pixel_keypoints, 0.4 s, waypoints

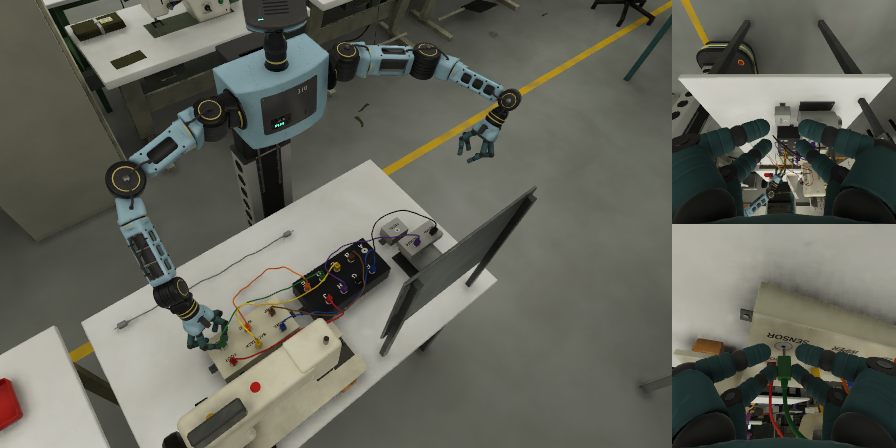R -345 338 1220, 38 72 58, 54 -68 50, 20, tips 19 -19 109, 19 18 108, -19 13 129, -19 -13 129. L 458 -238 1456, -44 72 53, 61 68 -42, 24, tips 19 20 109, 19 -20 109, -19 -21 131, -19 21 131. Base. Camera 1306, 6 -55 -83

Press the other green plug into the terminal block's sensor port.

R358634502376682501387661504t500500500i500500501m500485493r500515493 L652353500633402502626392499i500500500m500500499r500500500 B500500500
